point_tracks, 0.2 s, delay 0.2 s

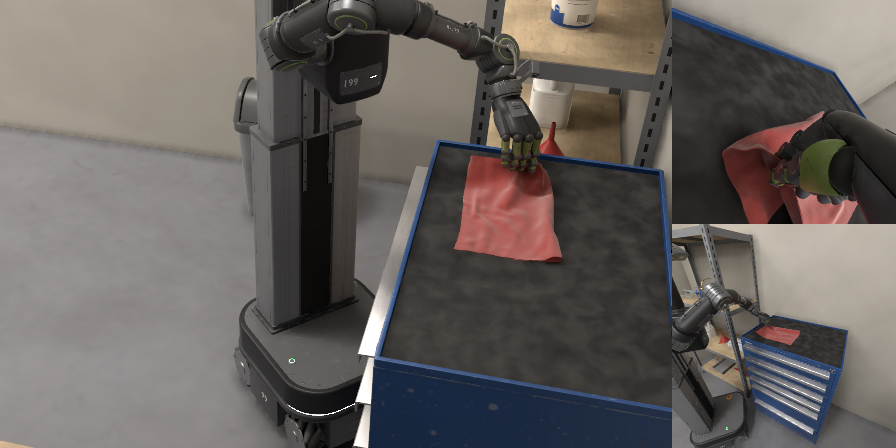R 364 -122 1844, 0 86 52, 34 49 -80, 0, tips 19 51 111, 24 72 114, 7 57 117, -11 57 111, -28 59 99. Camera 1976, 2 -81 -58
0: (528.2, 103.7, 1.782)
1: (519.3, 158.3, 1.852)
2: (524.5, 162.8, 1.836)
3: (0.019, 0.051, 0.111)
4: (0.024, 0.072, 0.114)
5: (0.007, 0.057, 0.117)
6: (-0.011, 0.057, 0.111)
7: (-0.028, 0.059, 0.099)

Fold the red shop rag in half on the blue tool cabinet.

0: (544.7, 94.1, 1.780)
1: (536.8, 150.4, 1.846)
2: (541.9, 154.4, 1.829)
3: (0.018, 0.060, 0.107)
4: (0.024, 0.071, 0.114)
5: (0.006, 0.047, 0.113)
